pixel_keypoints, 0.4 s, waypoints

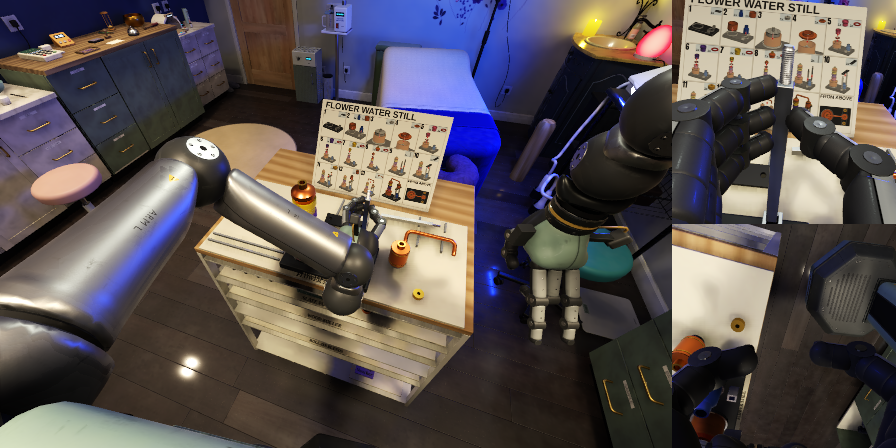R 308 95 480, 0 68 73, 0 73 -68, 33, tips 0 -26 128, 23 102 129, 0 24 131, -23 102 129. L 74 -34 678, 26 -71 66, 97 19 -18, 6, tips 0 10 145, 23 -13 147, 0 -13 146, -23 -13 146. Base. Head 11 47. Camera 1528, 0 -68 -73

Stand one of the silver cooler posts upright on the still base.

R718512500671560504686604496t500500500i500500501m500500500r500500500 L519535504533480505525478503t500478489i500513495m500514494r500516493 B500500500
